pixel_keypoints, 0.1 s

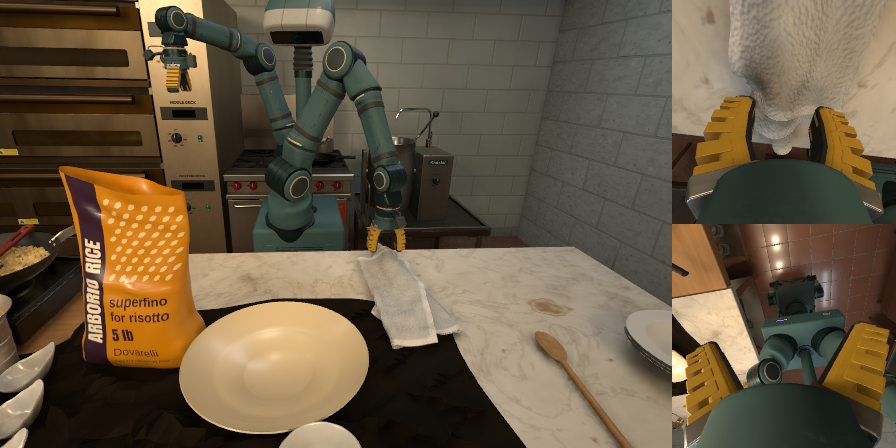R -482 -410 1149, -2 93 36, -8 -36 93, 87. L 139 63 1040, -1 93 36, -100 2 -8, 51. Camera 490, 2 -93 -36

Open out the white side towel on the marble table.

R339238500 L553459473539522475562521474
